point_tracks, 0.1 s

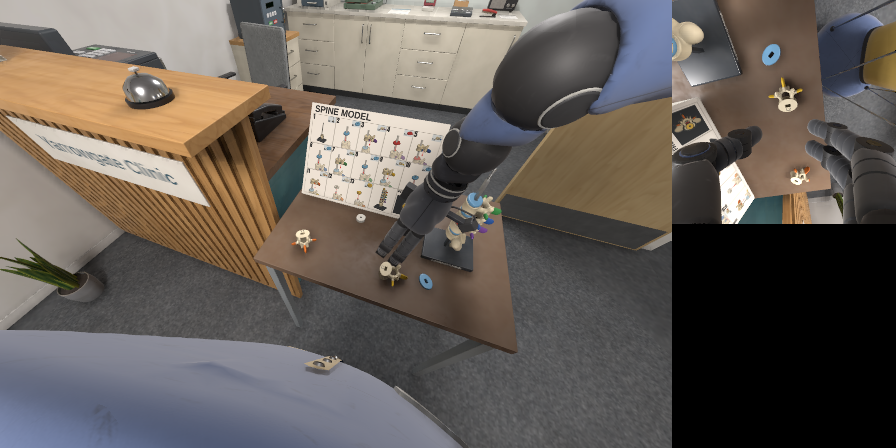R 143 38 511, -15 53 83, -60 62 -50, 58, tips 0 -40 176, 15 40 178, -15 40 178. Base. Camera 575, 0 -63 -78
0: (422.6, 208.7, 0.411)
1: (405.2, 228.7, 0.531)
2: (389.5, 251.2, 0.492)
3: (0.000, -0.040, 0.176)
4: (0.015, 0.040, 0.178)
5: (-0.015, 0.040, 0.178)
base: (0.000, 0.000, 0.000)

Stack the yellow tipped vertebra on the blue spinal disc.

0: (417.5, 221.1, 0.436)
1: (400.1, 237.5, 0.555)
2: (387.2, 259.7, 0.516)
3: (0.000, -0.039, 0.176)
4: (0.015, 0.038, 0.178)
5: (-0.015, 0.038, 0.178)
